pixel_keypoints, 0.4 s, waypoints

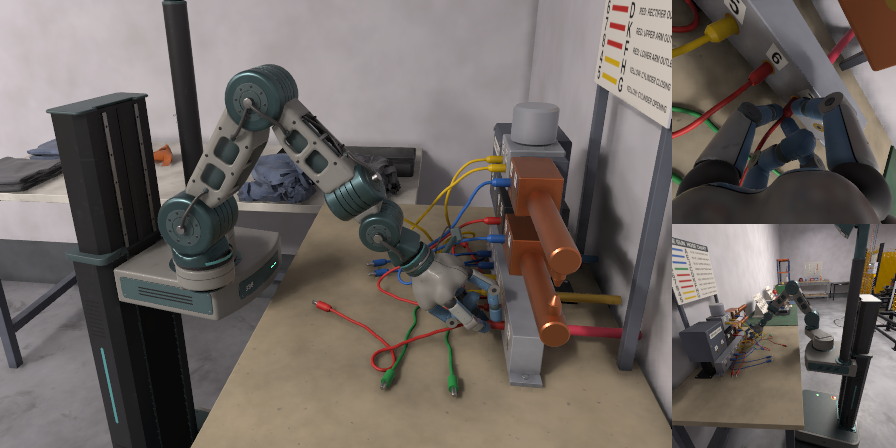R 260 177 1034, 70 67 23, -6 38 -92, 3, tips 0 -15 161, 26 0 157, 0 7 155, 23 0 98. Base. Camera 601, -2 -93 -38

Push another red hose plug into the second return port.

R596581501639641498642649503t500509496i500500500m500488494r500500501 B500500500
